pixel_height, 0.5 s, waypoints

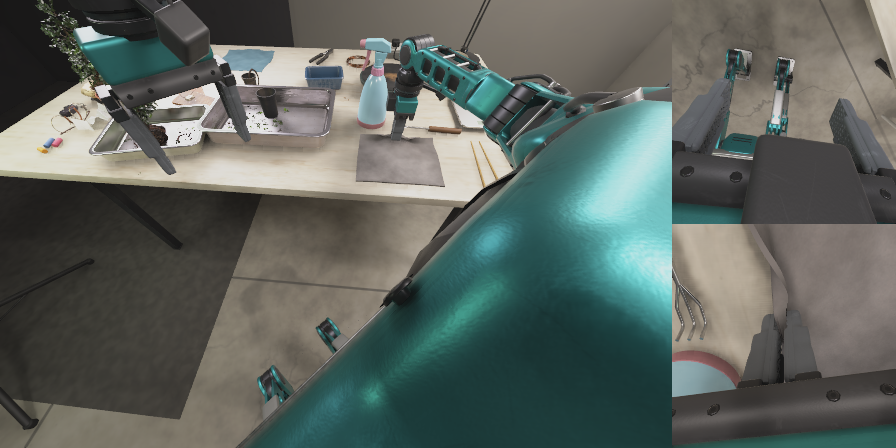R 183 410 610, 0 100 0, -6 0 -100, 9. L -174 187 256, 0 100 0, 77 0 64, 94. Camera 442, 0 83 56, 100 0 0

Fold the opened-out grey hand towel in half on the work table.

R396132037500500500515
